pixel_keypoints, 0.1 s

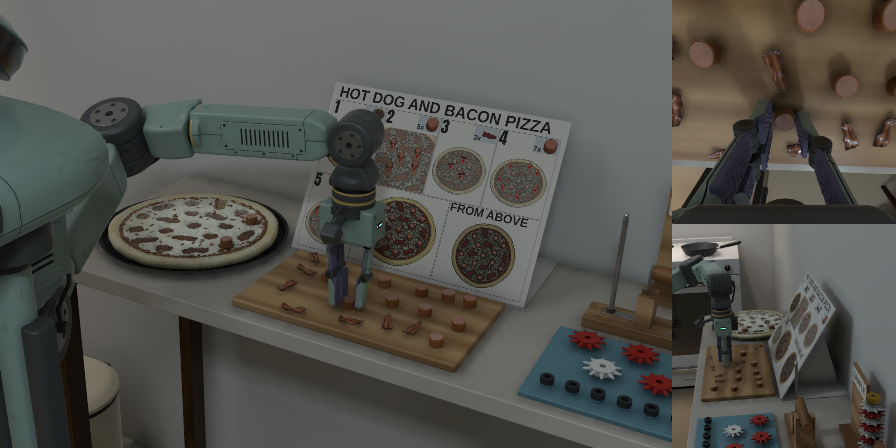R 21 103 1415, -3 91 41, 90 21 -39, 24. Camera 711, 3 -91 -41

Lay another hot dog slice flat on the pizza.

R516494500503598499523606502
